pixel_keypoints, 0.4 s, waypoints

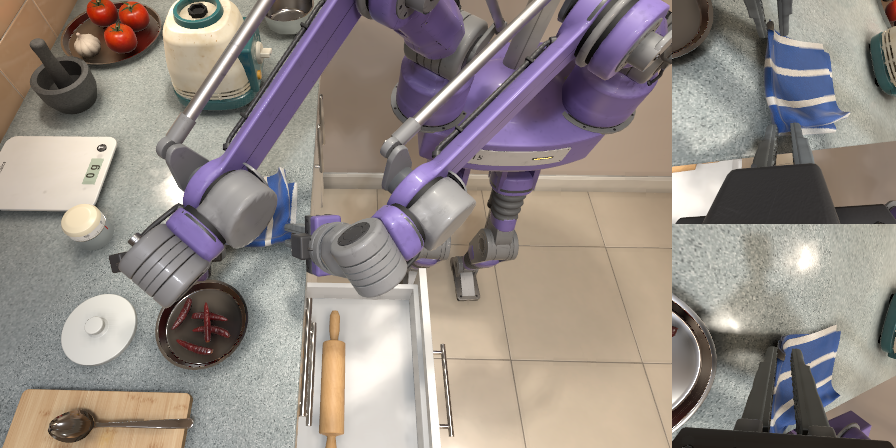R -205 25 712, -8 -9 99, -3 -100 -9, 15. L -72 19 711, -46 -8 88, -2 -99 -10, 14. Camera 1090, -2 -51 -86

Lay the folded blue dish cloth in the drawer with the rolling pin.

R357534500375537500374502500 L487526499455496500456532500
